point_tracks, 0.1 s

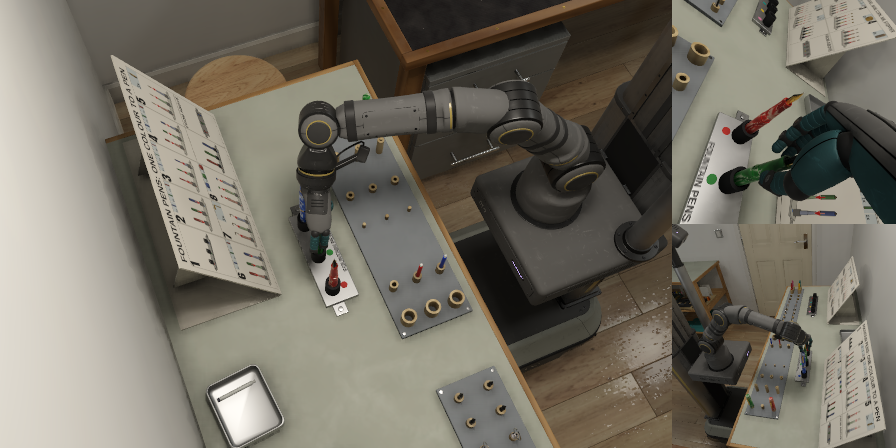R -27 18 1300, -4 42 91, -5 91 -42, 21, tips 13 22 104, 17 56 105, 3 57 105. Base. Camera 2148, 3 -43 -90
0: (321.0, 203.2, 1.191)
1: (320.1, 222.7, 1.309)
2: (318.8, 244.1, 1.292)
3: (0.013, 0.022, 0.104)
4: (0.017, 0.056, 0.105)
5: (0.003, 0.057, 0.105)
base: (0.000, 0.000, 0.000)

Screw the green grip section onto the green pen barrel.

0: (320.3, 201.2, 1.194)
1: (317.2, 221.9, 1.311)
2: (322.0, 242.8, 1.293)
3: (0.012, 0.023, 0.104)
4: (0.017, 0.057, 0.105)
